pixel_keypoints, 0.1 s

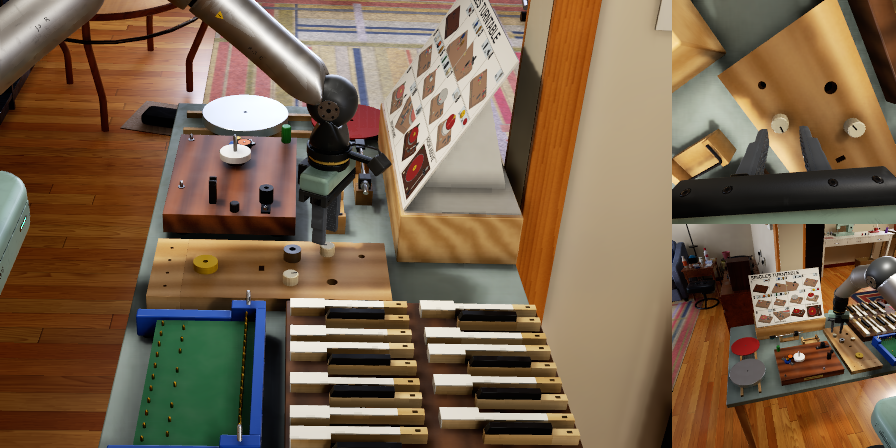R -17 9 1626, -5 86 51, -42 45 -79, 36. Base. Camera 1673, 5 -86 -51

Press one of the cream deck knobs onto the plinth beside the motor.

R492412503497500503482524503 B500500500
